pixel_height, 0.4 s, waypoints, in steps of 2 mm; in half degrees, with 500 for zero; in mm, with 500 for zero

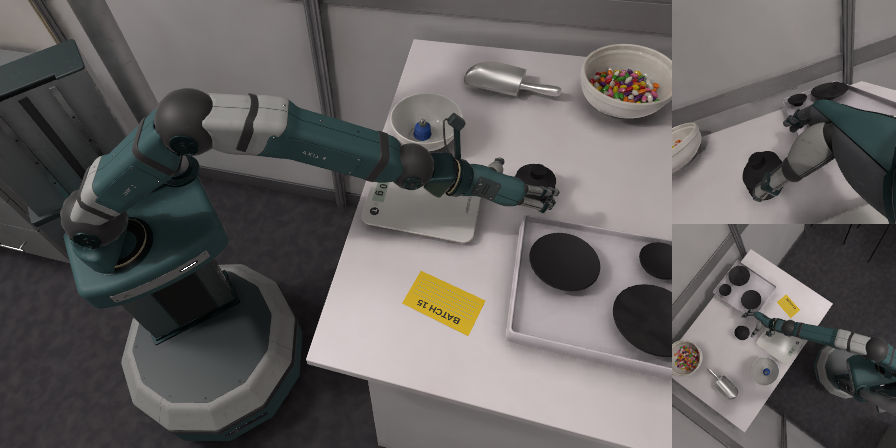R 269 762 587, 63 54 56, 67 0 -74, 96, tips 15 -10 124, 22 103 125, 4 104 125. Camera 1711, -8 83 56, 100 10 0

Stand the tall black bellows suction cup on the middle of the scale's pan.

R534181443500495500500t500500500i500500500m500500500
